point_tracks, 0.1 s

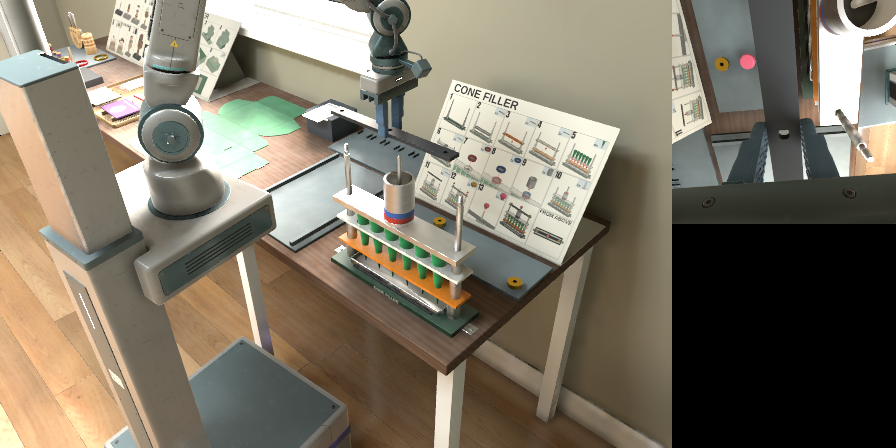R 107 -190 1163, 7 81 58, -74 44 -52, 28. Base. Camera 832, -7 -81 -58
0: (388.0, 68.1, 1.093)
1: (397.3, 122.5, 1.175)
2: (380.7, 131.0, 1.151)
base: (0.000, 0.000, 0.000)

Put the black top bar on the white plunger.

0: (393.8, 66.1, 1.043)
1: (398.1, 125.7, 1.117)
2: (390.8, 129.4, 1.107)
